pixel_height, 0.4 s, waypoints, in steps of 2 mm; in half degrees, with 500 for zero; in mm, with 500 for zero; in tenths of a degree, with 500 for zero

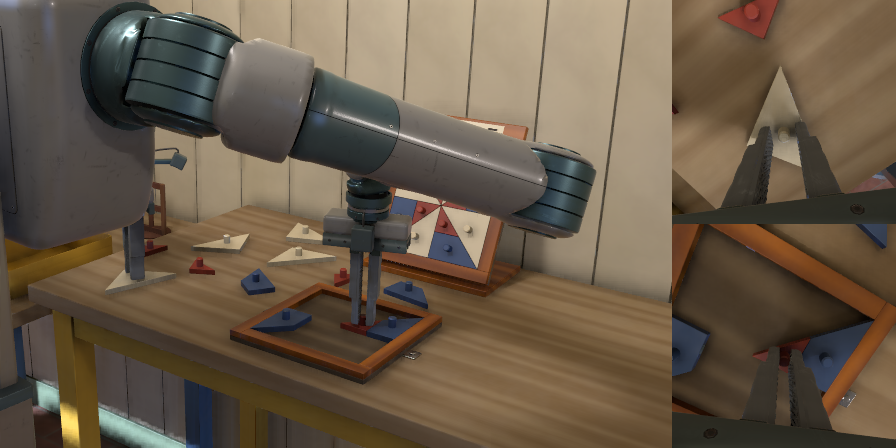R 59 569 1269, 0 100 1, 97 1 -23, 11. L -343 577 1462, 0 100 0, 44 0 -90, 26. Base. Camera 1423, 1 31 95, 100 -3 0

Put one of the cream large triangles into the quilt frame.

R363315427500500500515 L134268423501500500474 B500500500
